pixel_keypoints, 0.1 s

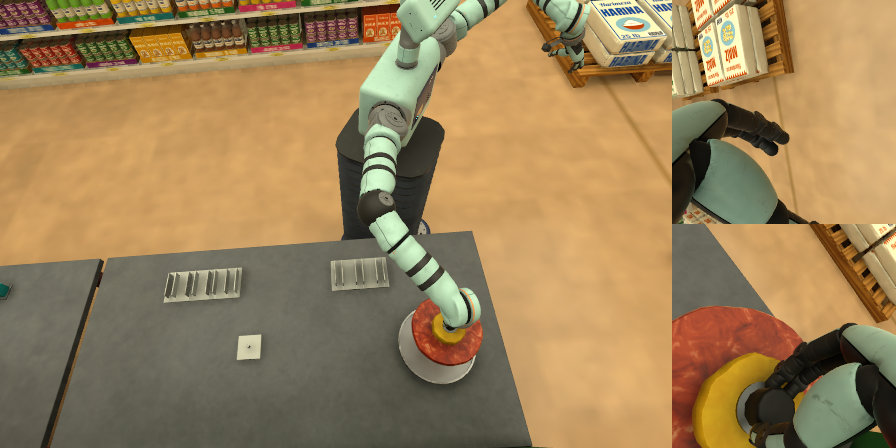R 316 269 974, -27 54 80, 95 0 32, 24, tips 11 20 104, 20 55 105, 5 57 106. L 764 -549 1216, 5 -11 99, -82 -57 -2, 75, tips 13 4 104, 20 -83 106, 5 -83 105. Base. Camera 2051, -6 -51 -86

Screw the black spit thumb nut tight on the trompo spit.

R639623501606648499622646501t500499500i500501500m500501500 L745238500t500501500m500500500
